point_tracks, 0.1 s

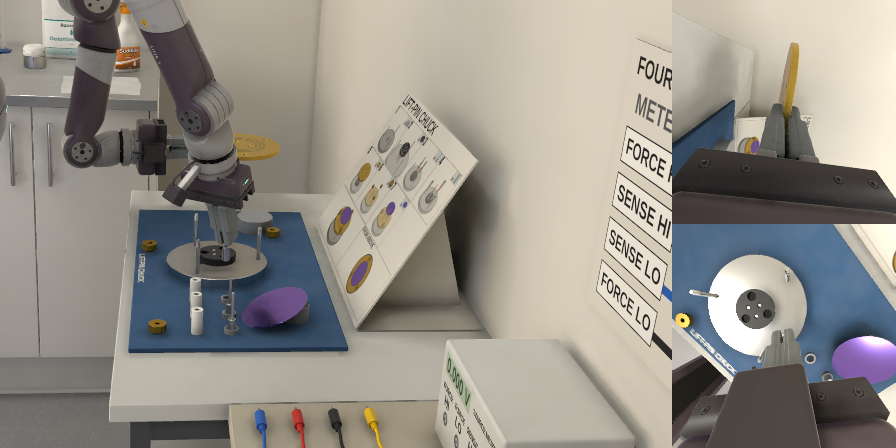R -167 15 1494, 7 78 62, 92 19 -34, 3. L -247 -145 1826, 95 -3 32, 8 -93 -35, 8. Base. Camera 642, 8 -93 -35
0: (214.1, 168.4, 1.420)
1: (218.9, 231.2, 1.498)
2: (232.0, 234.0, 1.490)
10: (137.8, 146.1, 1.788)
11: (203.1, 138.3, 1.821)
12: (202.6, 152.6, 1.831)
base: (0.000, 0.000, 0.000)

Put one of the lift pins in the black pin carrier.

0: (215.5, 155.2, 1.463)
1: (218.4, 216.3, 1.542)
2: (230.1, 218.5, 1.536)
10: (137.9, 146.2, 1.788)
11: (203.1, 139.8, 1.823)
12: (202.8, 150.1, 1.830)
